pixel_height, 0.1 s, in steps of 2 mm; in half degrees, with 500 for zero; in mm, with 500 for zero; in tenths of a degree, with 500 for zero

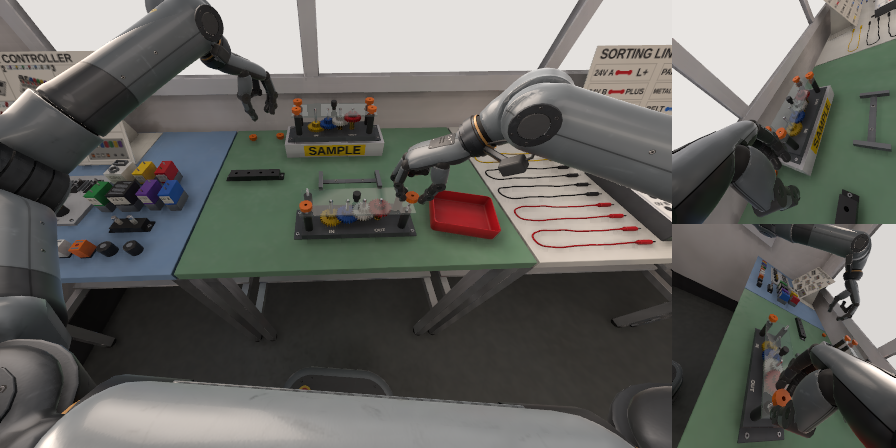R 159 325 336, 0 100 0, -91 0 41, 21, tips 16 27 123, 25 64 124, 6 65 124, -14 43 56. L -191 269 587, 0 100 0, -61 0 -80, 33, tips 17 -22 123, 26 -72 125, 6 -71 125, -13 -40 67. Base. Camera 1248, 0 78 62, 100 0 0

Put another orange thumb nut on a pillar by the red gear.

R411196459500500500485t501510497i500495499m500496498r500500500 L261110490500500500501t500500500i500501500m500501500r500500499 B500500500
